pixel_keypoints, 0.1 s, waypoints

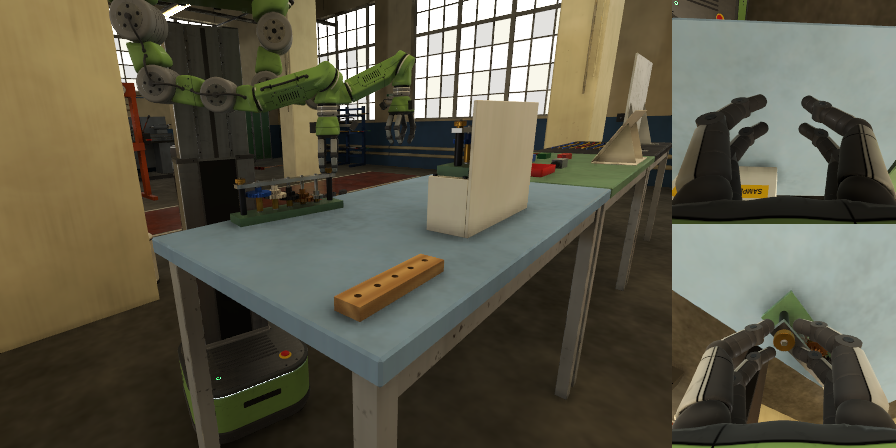R -21 -171 1116, 2 96 27, -5 27 -96, 20, tips 19 -18 147, 18 18 146, -18 18 147, -18 -18 147. L 234 -304 1332, 3 96 26, 70 -21 68, 38, tips 18 27 147, 18 -27 146, -18 -27 147, -18 27 147. Base. Camera 1118, -3 -96 -27

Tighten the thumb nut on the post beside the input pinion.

R491354500491413496494415504t500500500i500500500m500500500r500500500 L564322500569373503558374498i500500500m500500500r500500500 B500500500
